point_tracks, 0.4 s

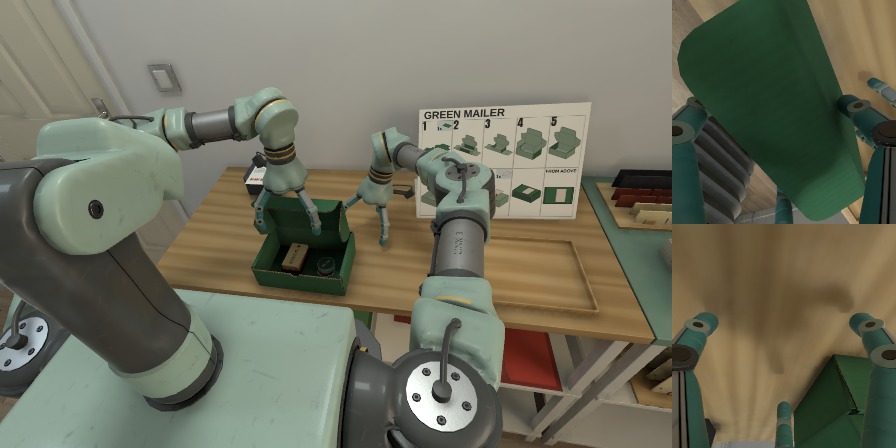R 87 -5 961, -15 74 66, -51 51 -69, 141, tips 0 -79 147, 68 39 147, -68 39 146. L -95 -16 777, 9 77 63, 23 -63 74, 124, tips 0 67 148, 62 -36 146, -62 -36 147. Base. Camera 1506, -11 -72 -69
0: (375.8, 186.5, 0.882)
1: (378.4, 207.3, 1.017)
2: (352.4, 236.7, 0.906)
3: (0.000, -0.079, 0.147)
4: (0.068, 0.039, 0.147)
5: (-0.068, 0.039, 0.146)
10: (283.2, 169.8, 0.702)
11: (302.5, 197.5, 0.831)
12: (282.2, 237.0, 0.724)
13: (0.000, 0.067, 0.148)
14: (0.062, -0.036, 0.146)
15: (-0.062, -0.036, 0.147)
base: (0.000, 0.000, 0.000)

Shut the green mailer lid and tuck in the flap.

0: (375.9, 186.5, 0.883)
1: (378.5, 207.4, 1.018)
2: (352.5, 236.7, 0.907)
3: (0.000, -0.079, 0.146)
4: (0.068, 0.039, 0.146)
5: (-0.068, 0.040, 0.146)
10: (291.8, 146.3, 0.733)
11: (304.2, 195.2, 0.834)
12: (280.3, 208.8, 0.697)
13: (0.000, 0.071, 0.147)
14: (0.062, -0.036, 0.147)
